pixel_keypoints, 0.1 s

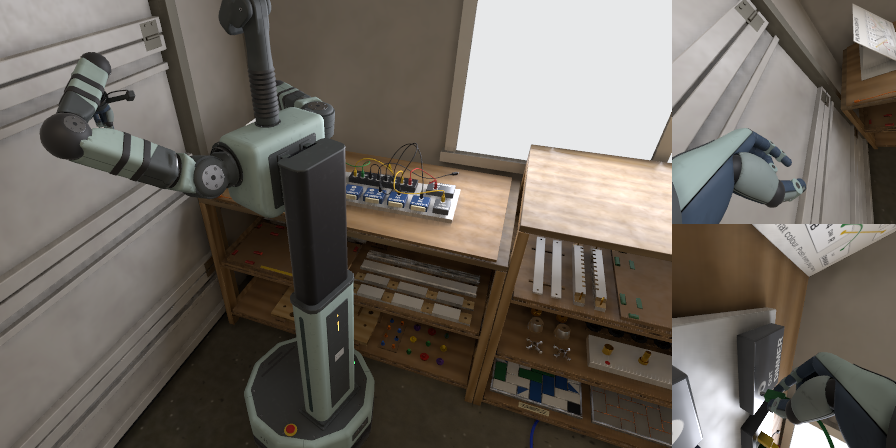R -23 -246 1906, 70 68 20, 26 -51 82, 0, tips 10 30 105, 13 49 106, 6 38 53, -8 36 46. L -628 -254 1230, 3 81 59, 49 50 -72, 11, tips 13 -23 105, 13 -56 105, 5 -36 62, -8 -34 55. Base. Camera 996, -3 -81 -58

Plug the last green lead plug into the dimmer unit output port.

R474385500493415502494414498t504511497i502488496r500500500 L262301500278366503276362498t500501499i500500500m500500500r500500499 B500500500
